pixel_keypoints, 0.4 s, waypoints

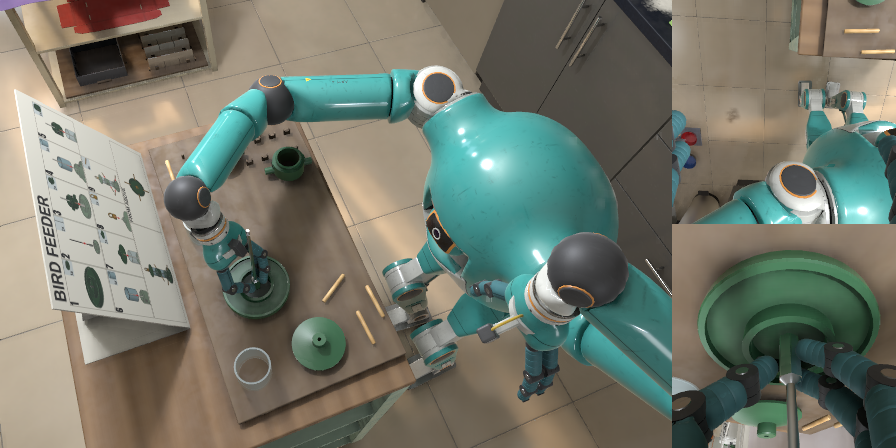R -156 108 1030, 34 64 69, 50 -75 44, 10, tips 0 -13 145, 12 16 147, -12 13 147. L 227 154 736, -7 47 88, -37 -83 41, 126, tips 0 75 145, 12 -74 147, -12 -74 147. Base. Camera 1019, 7 -47 -88

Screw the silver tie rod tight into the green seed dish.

R388522503413590502421576499t500500500i500501500m500493500 L701623500640596500694744500
